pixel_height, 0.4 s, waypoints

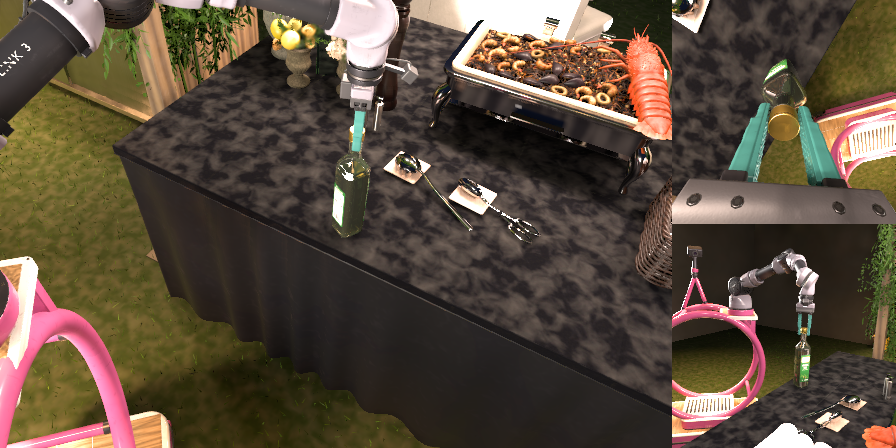R 78 620 798, 0 100 0, -12 0 -99, 31. Camera 890, 4 74 67, 100 -6 0

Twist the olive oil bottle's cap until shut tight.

R355144253500511500469
